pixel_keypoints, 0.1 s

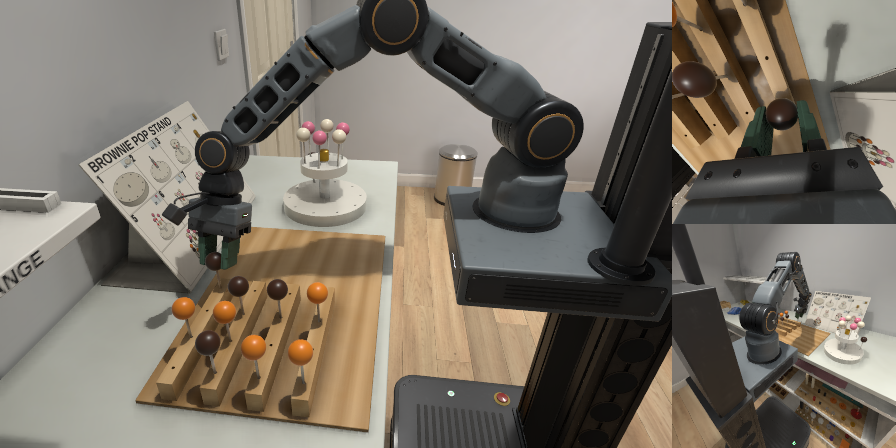R -210 61 764, -10 97 23, -94 -17 29, 32. Base. Camera 539, -1 -86 -50

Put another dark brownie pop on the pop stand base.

R384444494393547496371540494 B500500500
